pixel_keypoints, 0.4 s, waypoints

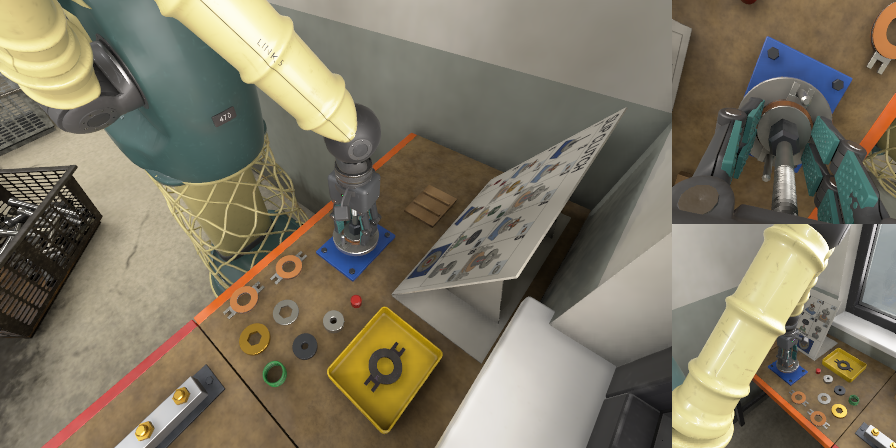R 41 5 648, 7 61 79, -82 -41 40, 50. Base. Camera 588, -7 -61 -79

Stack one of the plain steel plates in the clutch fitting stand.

R517442500536514496502490504 B501500500
